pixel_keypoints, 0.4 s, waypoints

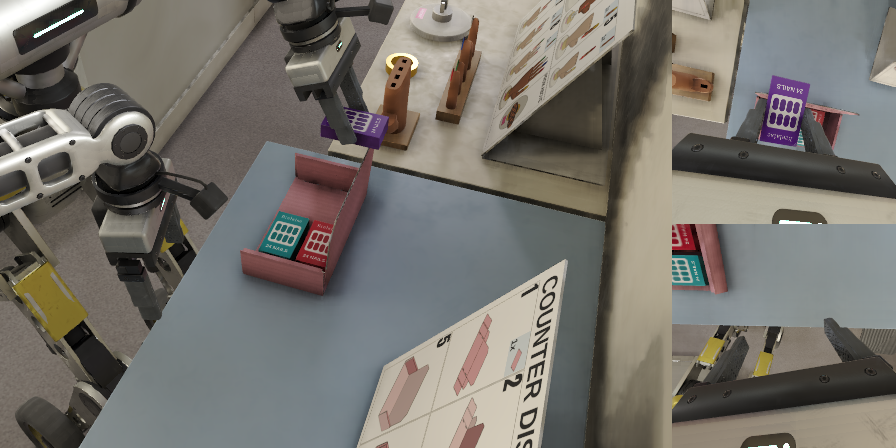R -195 52 805, 4 68 73, -7 73 -68, 100. L 21 -131 917, 36 72 59, -31 69 -65, 45. Base. Camera 753, 3 -68 -73

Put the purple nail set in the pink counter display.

R300453500339508500313631500 L444234522473373523488332519 B500500500
